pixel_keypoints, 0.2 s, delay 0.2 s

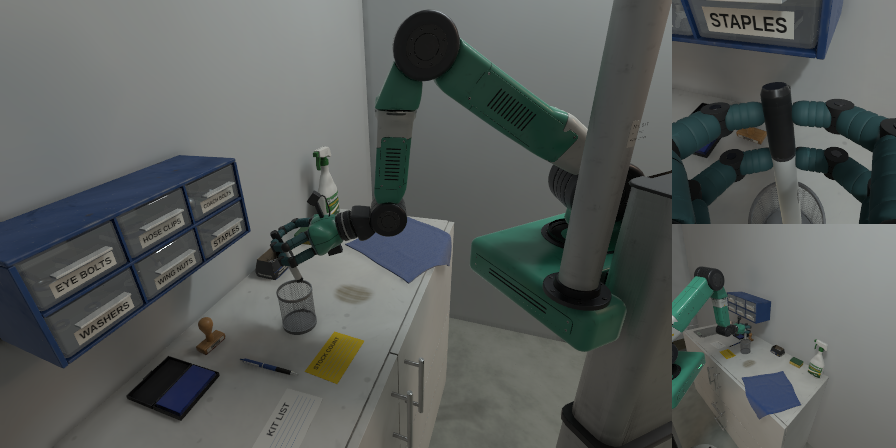R -129 50 814, -92 28 26, 11 -44 89, 13, tips 18 -18 130, 18 12 130, -18 13 130, -18 -14 130. Camera 598, -9 -89 -44

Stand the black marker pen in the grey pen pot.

R494534522443559529445551514t500505498i500493497m500491496r500509496
